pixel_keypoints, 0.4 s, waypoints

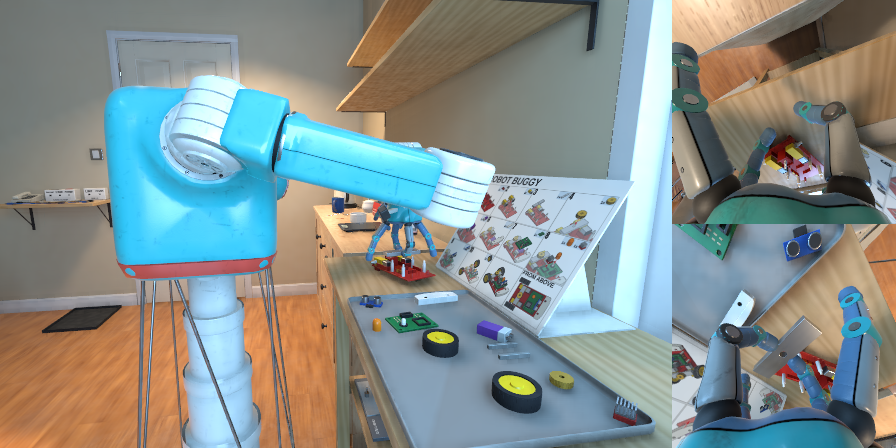R 148 69 786, 2 98 18, -17 -17 97, 18, tips 0 -17 110, 75 0 122, 0 15 110, -75 0 122. L 186 6 1113, 1 98 17, 85 -10 52, 33, tips 0 23 123, 95 0 109, 0 -23 123, -100 0 105. Base. Camera 1111, -1 -98 -17

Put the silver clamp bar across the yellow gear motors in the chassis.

R557466665558534673554532650t500506496i500500500m500491494r500500500 L558445500562500498551503502t500500499i503500497m500500500r500500500 B500500500
